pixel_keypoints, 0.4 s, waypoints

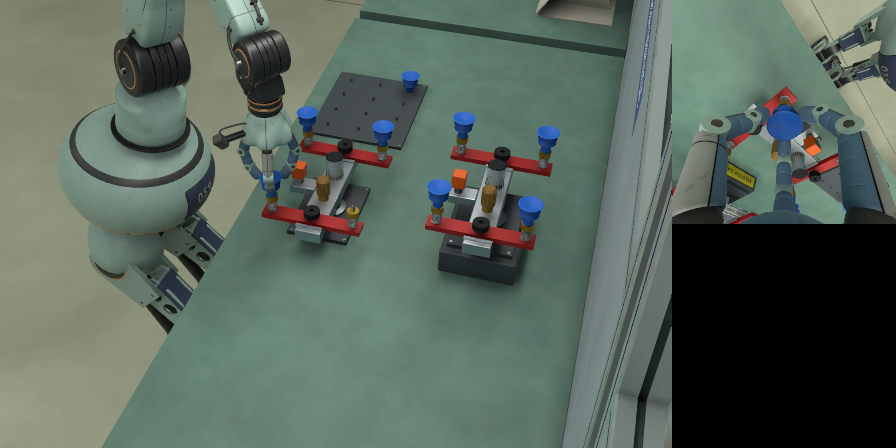R -119 -86 1717, 1 75 66, -3 -66 75, 39, tips 0 -27 147, 24 14 147, -24 14 147. Base. Camera 1230, -1 -75 -66

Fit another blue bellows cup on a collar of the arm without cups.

R438309498442411493442373502t500490500i508505500m493505500
